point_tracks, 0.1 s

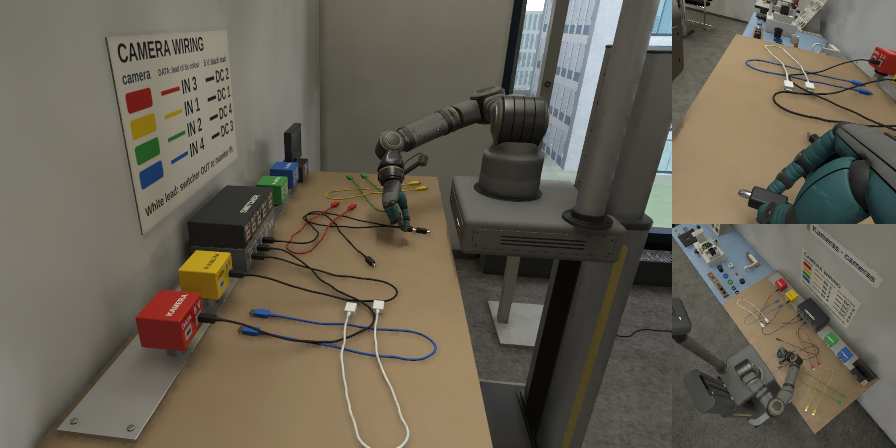R 165 5 1095, 41 90 10, -55 34 -77, 1, tips 12 28 104, 14 47 105, 6 37 54. Base. Camera 495, 1 -91 -41
0: (383.8, 179.3, 1.082)
1: (405.9, 223.7, 1.103)
2: (402.0, 226.8, 1.087)
3: (0.012, 0.028, 0.104)
4: (0.014, 0.047, 0.105)
5: (0.006, 0.037, 0.054)
base: (0.000, 0.000, 0.000)

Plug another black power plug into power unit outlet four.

0: (371.0, 177.4, 1.073)
1: (391.4, 224.1, 1.084)
2: (386.1, 226.6, 1.071)
3: (0.016, 0.042, 0.099)
4: (0.016, 0.032, 0.099)
5: (0.006, 0.038, 0.052)
